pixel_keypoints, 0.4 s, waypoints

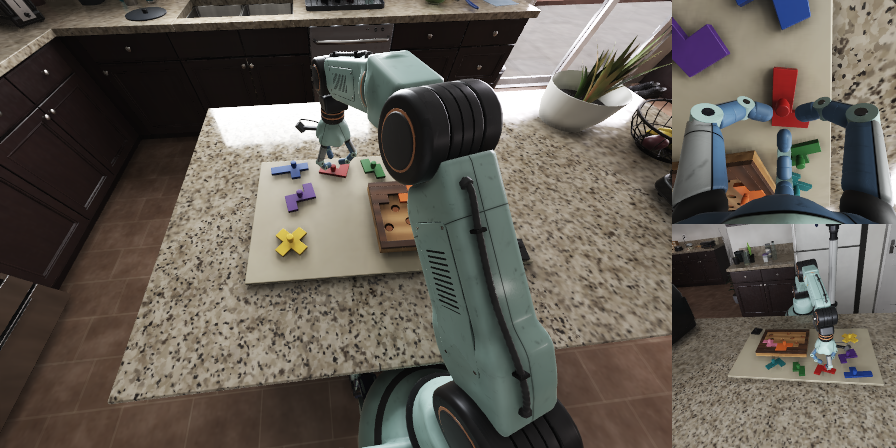R -8 -190 716, 0 55 84, 62 -66 43, 29, tips 0 -22 132, 19 11 132, -20 12 133. Base. Camera 554, 0 -54 -84

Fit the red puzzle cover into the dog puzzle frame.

R495370534493423532500413526t500500500i500500500m500500500 B500500500
